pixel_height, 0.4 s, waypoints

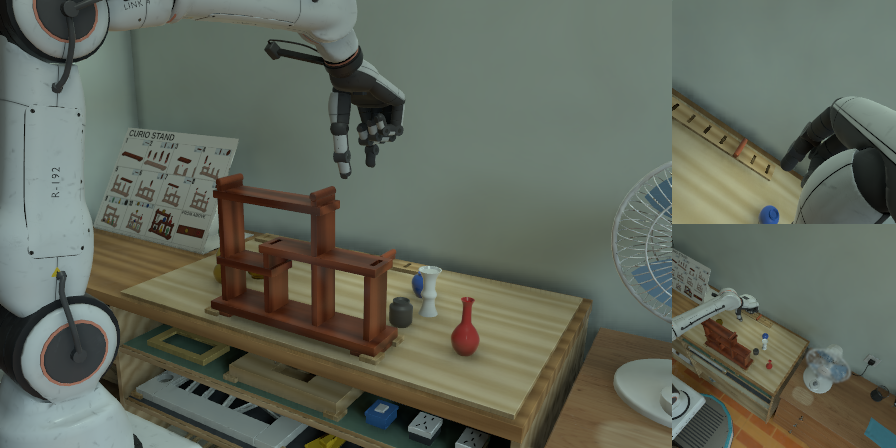R 42 194 1087, 3 100 4, 53 -5 84, 46, tips 21 20 176, 22 112 178, 9 62 105, -14 57 94, -30 55 85. Base. Camera 475, 0 28 96, 100 0 0

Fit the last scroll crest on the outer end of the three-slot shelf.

R375201179502500499499t500499500i500500500m500500500r500500499l500500500 B500500500
